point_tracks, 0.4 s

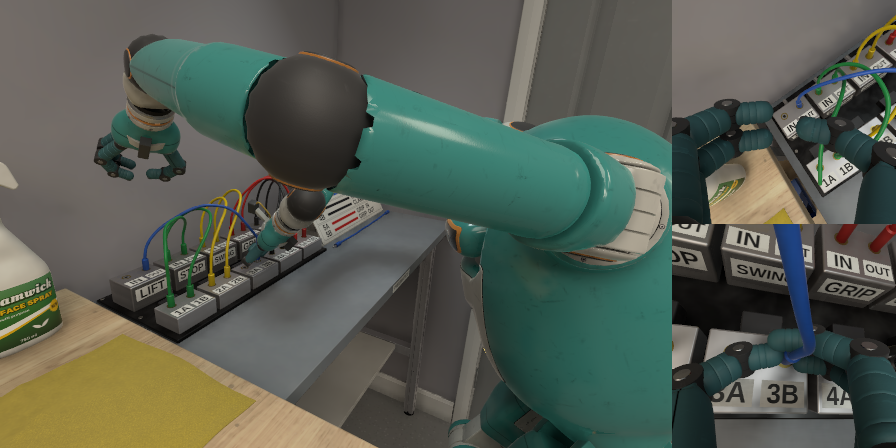R -190 71 863, -57 48 67, 42 -53 74, 0, tips 0 -9 127, 12 -3 126, -12 14 131. L -330 -83 633, -48 46 74, 87 14 48, 16, tips 0 18 130, 12 -16 131, -12 -16 131. Base. Camera 1262, 3 -94 -33
0: (276.9, 229.6, 0.783)
1: (249.7, 256.5, 0.855)
2: (254.8, 251.4, 0.870)
3: (0.000, -0.009, 0.127)
4: (0.012, -0.003, 0.126)
5: (-0.012, 0.014, 0.131)
10: (146.9, 127.2, 0.544)
11: (150.7, 176.0, 0.642)
12: (126.7, 171.5, 0.624)
13: (0.000, 0.018, 0.130)
14: (0.012, -0.016, 0.131)
15: (-0.012, -0.016, 0.131)
base: (0.000, 0.000, 0.000)

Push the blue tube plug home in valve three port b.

0: (277.7, 236.9, 0.789)
1: (251.0, 263.3, 0.862)
2: (256.0, 258.1, 0.876)
3: (0.000, 0.006, 0.117)
4: (0.012, -0.011, 0.121)
5: (-0.012, -0.005, 0.121)
10: (146.4, 127.3, 0.544)
11: (150.3, 176.0, 0.642)
12: (126.4, 171.6, 0.625)
13: (0.000, 0.017, 0.130)
